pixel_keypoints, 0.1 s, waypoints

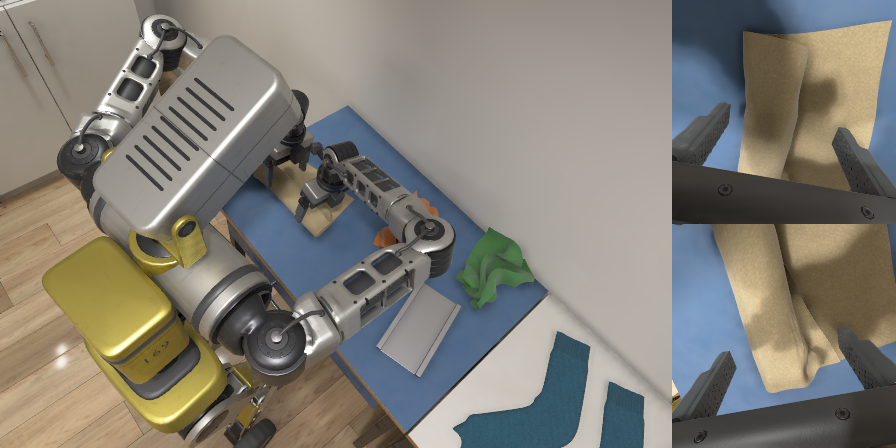R -48 -39 1131, -29 47 84, 75 -43 50, 97. L -127 -128 1176, -16 61 78, 75 -43 50, 97. Base. Camera 1789, 11 -52 -85

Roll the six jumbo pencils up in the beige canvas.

R488436488460491499497456490 L447372487466407489429438498 B500500500
